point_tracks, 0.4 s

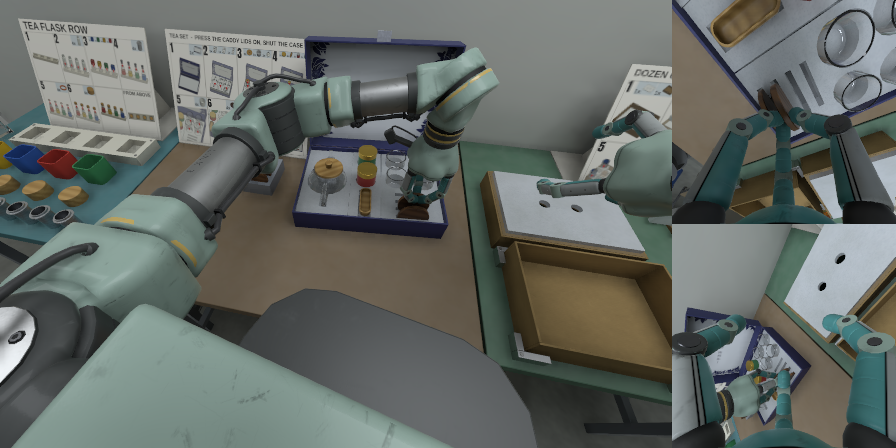R 376 -78 394, 16 -22 96, -16 96 25, 95, tips 0 -56 147, 49 28 147, -48 28 147. L 176 -60 569, 0 56 83, 11 -82 56, 4, tips 0 15 147, 6 -5 146, -7 -5 146. Base. Head 22 52. Camera 515, 0 -61 -79
0: (672.4, 174.8, 0.279)
1: (602.8, 130.5, 0.379)
2: (572.0, 208.3, 0.408)
3: (0.000, -0.056, 0.147)
4: (0.049, 0.028, 0.147)
5: (-0.048, 0.028, 0.147)
10: (433.9, 151.1, 0.470)
11: (416.5, 190.8, 0.576)
12: (417.2, 199.4, 0.562)
13: (0.000, 0.015, 0.147)
14: (0.006, -0.005, 0.146)
15: (-0.007, -0.005, 0.146)
base: (0.000, 0.000, 0.000)
head: (0.380, 0.915)

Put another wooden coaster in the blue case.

0: (672.1, 174.8, 0.279)
1: (602.6, 130.5, 0.380)
2: (571.9, 208.5, 0.409)
4: (0.048, 0.028, 0.147)
10: (432.1, 156.3, 0.480)
11: (415.4, 195.1, 0.585)
12: (416.0, 202.1, 0.573)
13: (0.000, 0.008, 0.144)
14: (0.000, 0.001, 0.142)
15: (0.000, 0.000, 0.142)
head: (0.382, 0.914)
